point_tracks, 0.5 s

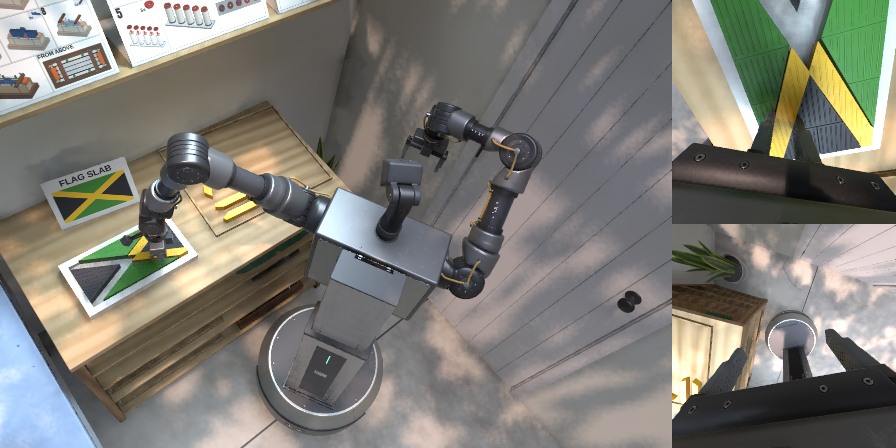R 284 -211 1741, -17 52 84, 92 39 -5, 110. L -558 92 1641, -17 52 84, -23 -85 48, 25. Base. Camera 1574, 17 -52 -84
0: (431.0, 137.0, 1.640)
1: (401.5, 153.0, 1.744)
2: (437.3, 167.9, 1.738)
10: (154.9, 233.1, 1.541)
11: (158.9, 245.7, 1.652)
12: (159.9, 258.3, 1.630)
base: (0.000, 0.000, 0.000)

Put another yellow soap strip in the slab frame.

0: (431.1, 137.0, 1.640)
1: (401.5, 153.0, 1.744)
2: (437.3, 167.9, 1.738)
10: (155.1, 232.9, 1.541)
11: (159.0, 244.2, 1.654)
12: (160.1, 259.6, 1.628)
